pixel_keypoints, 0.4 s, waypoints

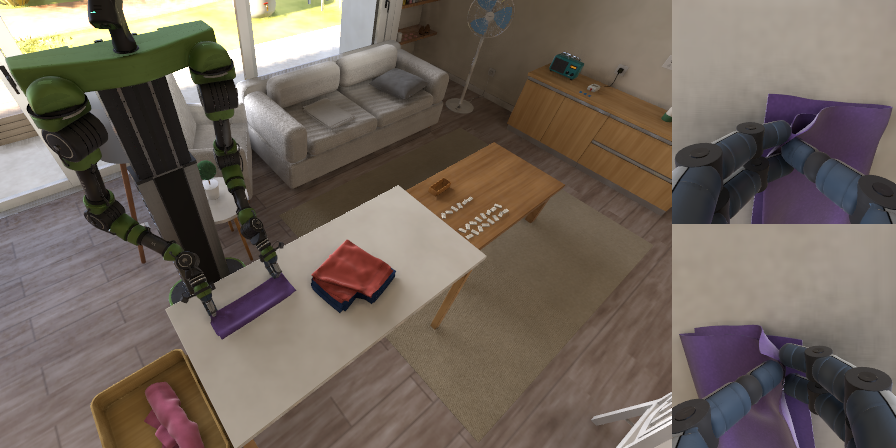R -496 355 1436, 15 84 53, -57 -37 74, 0, tips 0 -9 145, 12 5 147, -12 5 147. L -264 222 1573, 19 81 55, 67 31 -68, 0, tips 0 7 143, 12 -4 146, -12 1 145. Base. Camera 2140, 5 -66 -75

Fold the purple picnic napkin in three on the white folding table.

R367597500379635493375625507t500484501i500519500m500519500 L432542500443577494436570506t500518503i500480501m500476502 B500500500
